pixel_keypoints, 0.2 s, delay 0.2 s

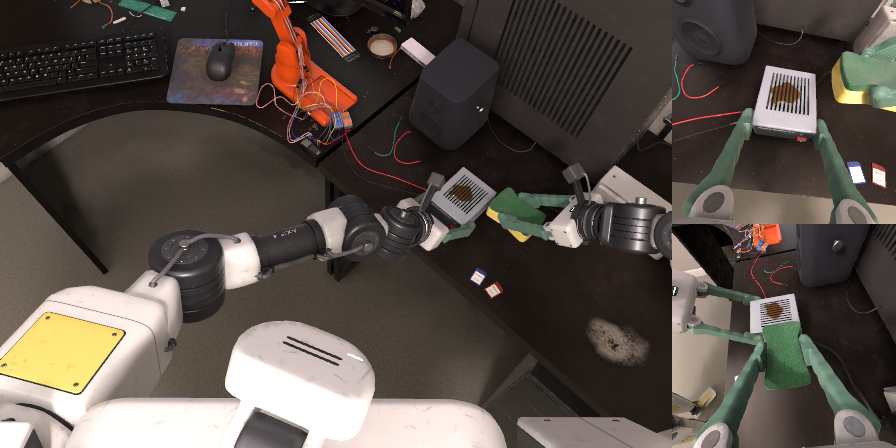R 349 -25 1147, -50 -13 86, 71 -62 32, 47. L 227 -22 1217, 53 -16 84, 70 63 -32, 91. Camera 1110, 0 -46 -89

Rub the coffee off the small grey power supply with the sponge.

R682452530626459529646431527 L586496500628506501591459499
